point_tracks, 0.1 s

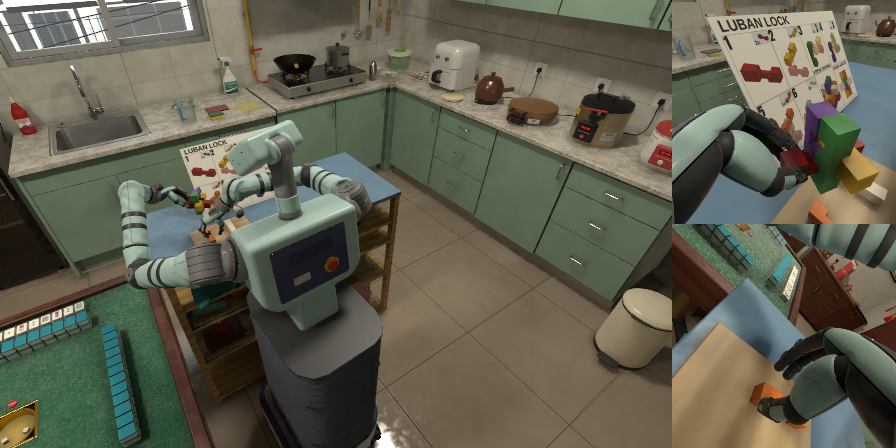R -453 36 1351, -8 75 65, -93 18 -32, 32, tips 13 17 104, 18 62 105, 4 62 105. L -550 -78 1357, 69 53 49, 9 62 -78, 16, tips 13 -24 104, 20 -51 105, 4 -52 105. Base. Camera 927, -1 -78 -62
0: (208.0, 207.5, 1.272)
1: (219.9, 231.5, 1.359)
2: (205.4, 234.1, 1.342)
3: (0.013, 0.017, 0.104)
4: (0.018, 0.062, 0.105)
5: (0.004, 0.062, 0.105)
10: (157.4, 183.3, 1.298)
11: (186.2, 204.8, 1.344)
12: (188.4, 199.4, 1.371)
13: (0.013, -0.024, 0.104)
14: (0.020, -0.051, 0.105)
15: (0.004, -0.052, 0.105)
base: (0.000, 0.000, 0.000)

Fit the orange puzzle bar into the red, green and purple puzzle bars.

0: (204.4, 208.6, 1.268)
1: (216.8, 229.8, 1.364)
2: (202.8, 234.4, 1.343)
10: (157.3, 183.3, 1.298)
11: (186.6, 203.7, 1.349)
12: (187.9, 200.4, 1.366)
13: (0.019, -0.056, 0.089)
14: (0.016, -0.029, 0.094)
15: (0.004, -0.042, 0.100)
